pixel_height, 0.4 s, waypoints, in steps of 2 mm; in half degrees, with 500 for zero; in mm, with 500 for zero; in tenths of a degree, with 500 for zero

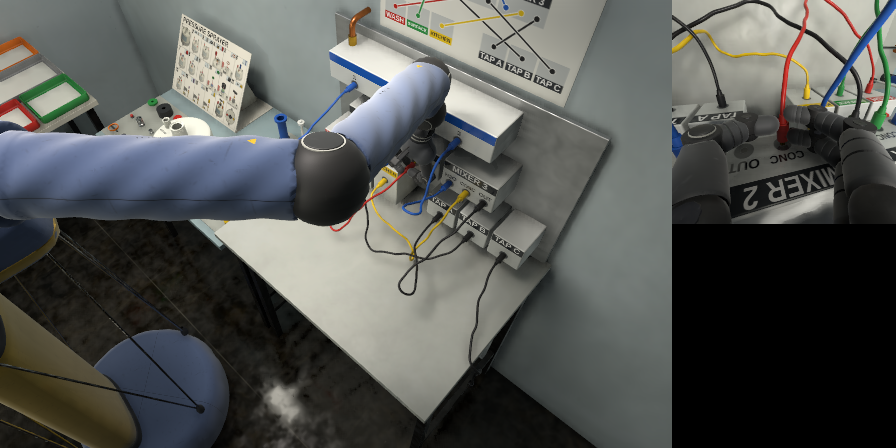R 127 938 871, -9 96 27, -66 -26 70, 6, tips 0 -17 159, 15 9 161, -15 14 161. Base. Camera 1961, -5 80 60, 100 6 0

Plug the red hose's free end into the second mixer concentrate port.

R406169512500500500512t500496500i500511500m500505500 B500500500
